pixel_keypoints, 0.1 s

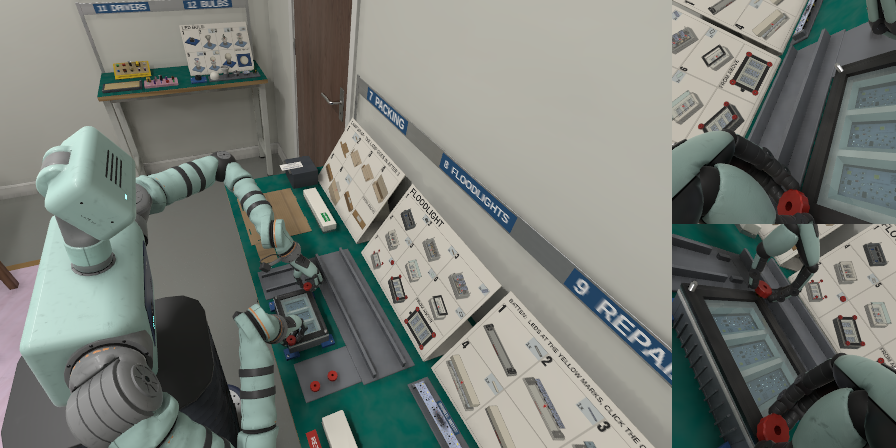R -117 298 950, -5 74 67, 73 -43 53, 19, tips 12 23 104, 17 54 105, 3 54 105. L -85 183 1079, -5 73 68, -97 -20 14, 18, tips 14 -25 104, 18 -55 105, 3 -56 106. Base. Camera 920, 4 -74 -67

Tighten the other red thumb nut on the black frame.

R452628501450670508459667493t502509498i500493498m500497499 L469549502467588504474593499t500492498i500505499m500505498
